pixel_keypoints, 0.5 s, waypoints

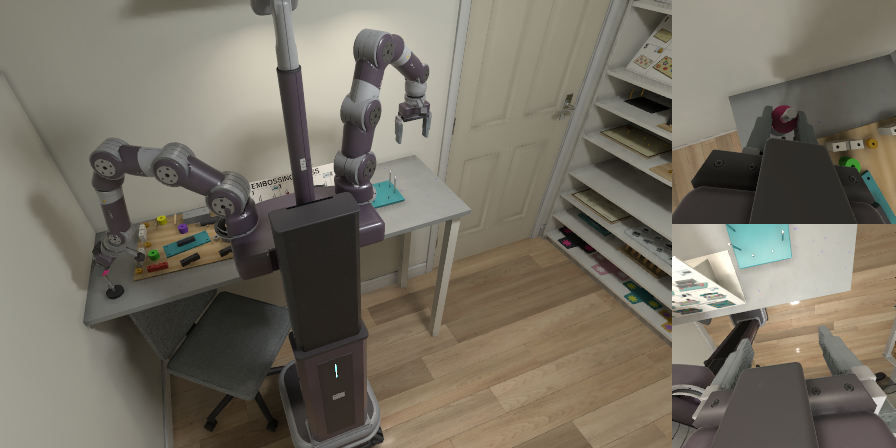R 268 -310 1436, 5 76 65, 94 -26 22, 94. L -795 150 1379, -60 56 57, 11 -65 75, 33. Base. Camera 1094, -5 -76 -65

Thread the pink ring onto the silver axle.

R577320500560373500589363500 L278541506270565497266571515 B500500500
